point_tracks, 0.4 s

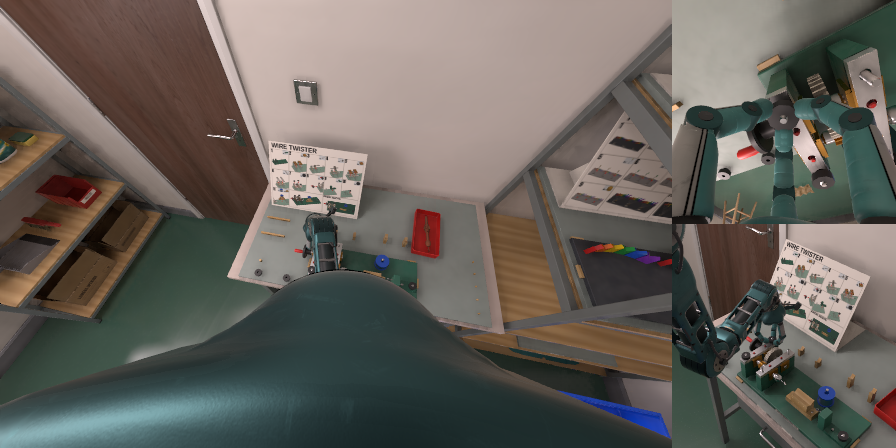R -68 71 881, 0 50 87, 37 80 -46, 21, tips 0 -20 151, 17 10 151, -15 9 151. Base. Camera 919, 0 -50 -87
0: (315.6, 226.3, 0.777)
1: (316.0, 236.8, 0.890)
2: (319.6, 245.6, 0.871)
3: (0.000, -0.020, 0.151)
4: (0.017, 0.010, 0.151)
5: (-0.015, 0.009, 0.151)
base: (0.000, 0.000, 0.000)

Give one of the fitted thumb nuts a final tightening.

0: (315.9, 225.8, 0.777)
1: (317.3, 238.4, 0.886)
2: (318.9, 242.7, 0.877)
3: (0.000, -0.010, 0.147)
4: (0.004, 0.003, 0.146)
5: (-0.004, 0.001, 0.145)
